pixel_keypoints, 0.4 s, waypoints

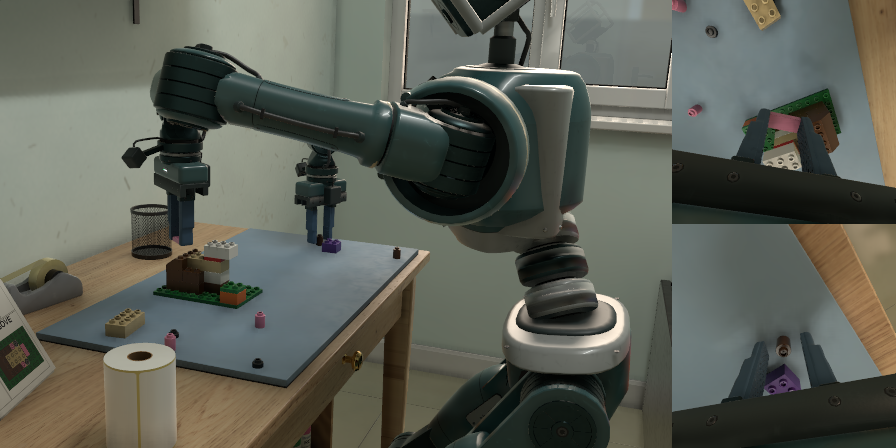R -35 26 1677, -3 97 23, 70 -14 70, 36. L -249 17 1251, -4 97 24, -55 -22 81, 31. Base. Camera 449, 4 -97 -23

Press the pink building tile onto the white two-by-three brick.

R485434500 L366399517366506507365510525 B500500500
